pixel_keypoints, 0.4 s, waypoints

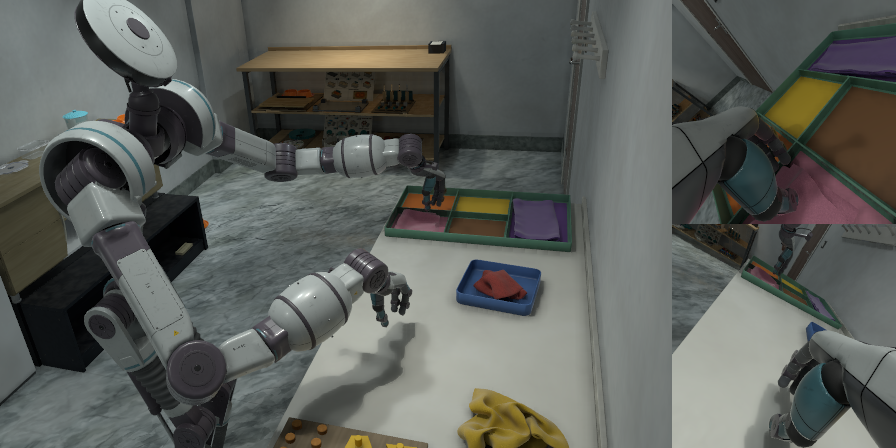R 146 238 1623, 12 85 51, 59 -48 66, 41, tips 21 27 153, 30 88 155, 6 88 155. L 344 -74 2177, 3 92 40, -65 32 -68, 37, tips 21 -29 153, 30 -87 155, 6 -87 155. Base. Camera 1024, -7 -89 -45

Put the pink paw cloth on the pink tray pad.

R550577500547643498560621502t500501500m500500500 L596440510591492507598482513t500500500i500500500m500500500 B500500500
